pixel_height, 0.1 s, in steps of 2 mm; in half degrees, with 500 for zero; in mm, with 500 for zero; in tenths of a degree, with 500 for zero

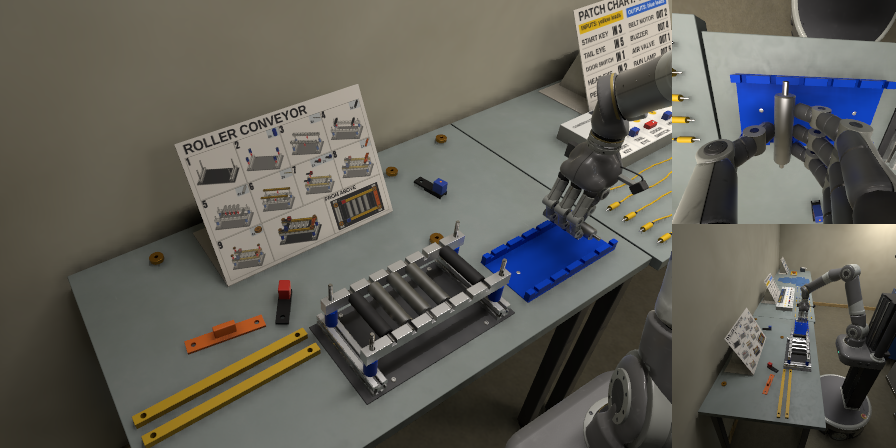R 484 752 836, -2 100 -1, -84 -3 -54, 21, tips 0 -23 176, 30 20 178, 0 20 178, -30 21 178. Base. Camera 1635, -1 67 74, 100 1 0

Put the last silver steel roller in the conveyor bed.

R563215451500500500485t500517493i500492497m500492497r500492497 B500500500
